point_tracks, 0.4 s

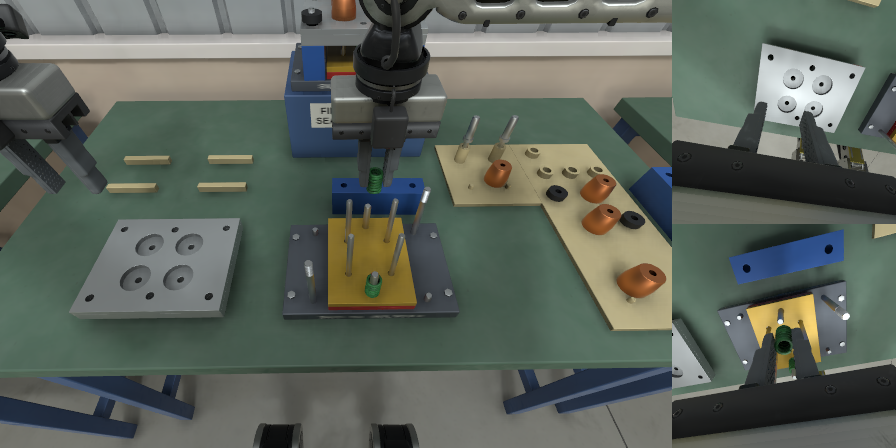R 51 -63 401, 0 62 79, 100 -2 1, 19. L -299 -49 351, 0 61 79, 100 0 0, 39. Base. Head 0 52. Camera 420, 0 -62 -79
0: (386.5, 84.8, 0.306)
1: (359.5, 174.7, 0.401)
2: (389.7, 174.1, 0.401)
10: (-25.7, 74.7, 0.256)
11: (97.5, 179.8, 0.351)
12: (45.2, 179.6, 0.351)
base: (0.000, 0.000, 0.000)
head: (0.001, 0.907)

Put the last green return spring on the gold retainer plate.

0: (379.0, 107.2, 0.327)
1: (362.1, 187.4, 0.422)
2: (376.7, 187.3, 0.422)
10: (-25.3, 74.9, 0.256)
11: (97.7, 179.9, 0.351)
12: (45.6, 179.7, 0.351)
head: (0.000, 0.906)
